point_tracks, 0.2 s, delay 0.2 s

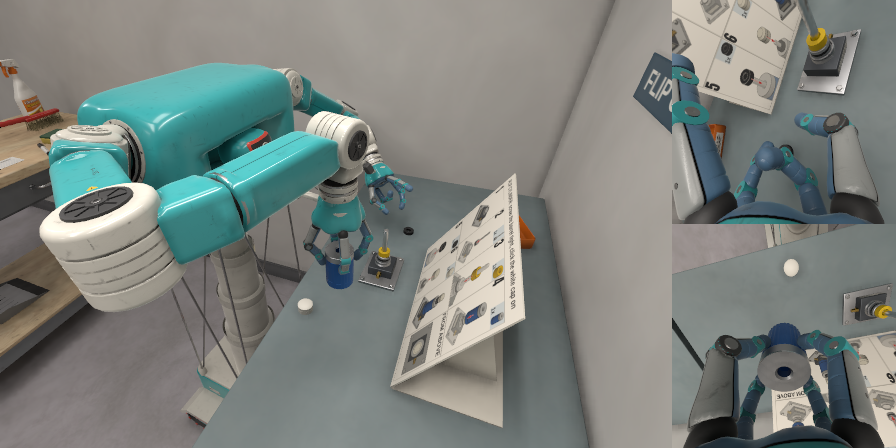R 5 57 607, 2 81 58, 98 -13 15, 44, tips 0 -28 123, 28 0 123, 0 30 123, -29 0 123. L 156 -44 950, 39 90 -18, -86 29 -42, 36, tips 0 25 123, 98 0 106, 0 -25 123, 17 0 79. Base. Camera 1481, 0 -81 -58
0: (337.1, 196.7, 0.537)
1: (319.8, 258.3, 0.602)
2: (355.8, 253.0, 0.612)
3: (0.000, -0.028, 0.123)
4: (0.028, 0.000, 0.123)
5: (0.000, 0.030, 0.123)
6: (-0.029, 0.000, 0.123)
10: (374.3, 168.4, 0.971)
11: (384.0, 209.8, 0.938)
12: (400.3, 204.3, 0.962)
13: (0.000, 0.025, 0.123)
14: (0.098, 0.000, 0.106)
15: (0.000, -0.025, 0.123)
16: (0.017, 0.000, 0.079)
base: (0.000, 0.000, 0.000)

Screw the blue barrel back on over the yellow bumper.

0: (365.0, 170.6, 0.607)
1: (351.2, 228.8, 0.671)
2: (374.4, 223.3, 0.684)
3: (0.000, -0.016, 0.118)
4: (0.010, -0.003, 0.116)
5: (-0.001, 0.014, 0.116)
6: (-0.011, -0.003, 0.116)
10: (377.8, 175.4, 1.029)
11: (391.8, 214.0, 1.003)
12: (404.6, 207.1, 1.033)
16: (0.017, 0.000, 0.080)
